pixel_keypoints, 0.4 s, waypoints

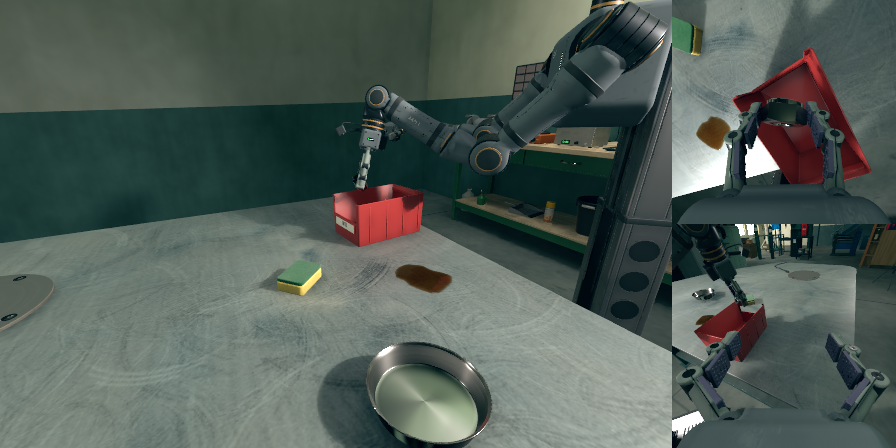R 159 -335 1203, -65 47 -59, -72 -16 67, 106. L 71 -123 900, -21 95 23, 3 -23 97, 58. Camera 367, -4 -94 -35

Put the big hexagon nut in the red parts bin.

R556357500553369500527371500 L535373504524434493526437514
